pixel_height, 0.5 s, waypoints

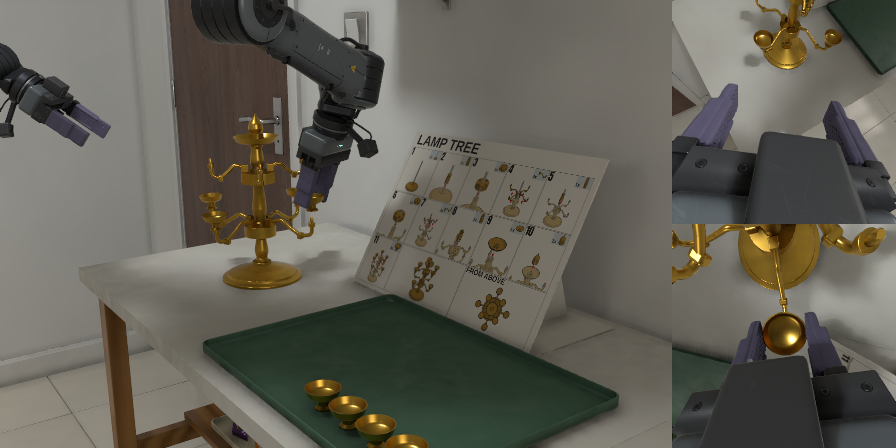R -49 282 1309, -29 94 18, 53 0 85, 44. L -454 174 1404, 81 59 -6, -8 0 -100, 94. Base. Camera 450, -1 25 97, 100 2 0

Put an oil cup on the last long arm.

R310201157500500500490 L090132275 B500500500
